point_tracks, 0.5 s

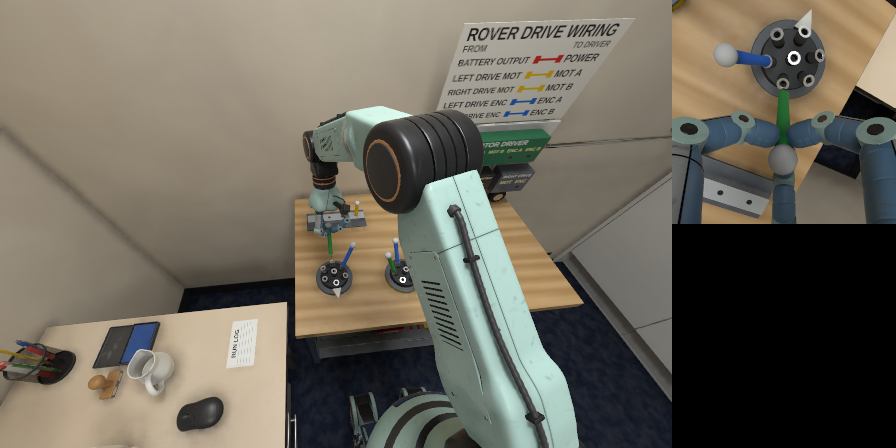R -21 25 720, 6 84 53, -100 8 -3, 7, tips 0 -13 131, 10 6 131, -9 5 131. Base. Camera 726, 0 -62 -78
0: (324.6, 194.4, 0.656)
1: (332.4, 231.3, 0.721)
2: (323.1, 232.1, 0.720)
3: (0.000, -0.013, 0.131)
4: (0.010, 0.006, 0.131)
5: (-0.009, 0.005, 0.131)
base: (0.000, 0.000, 0.000)

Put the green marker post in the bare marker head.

0: (324.8, 196.5, 0.659)
1: (331.6, 233.5, 0.722)
2: (324.8, 234.1, 0.722)
3: (0.000, -0.008, 0.128)
4: (0.002, 0.002, 0.126)
5: (-0.003, 0.001, 0.126)
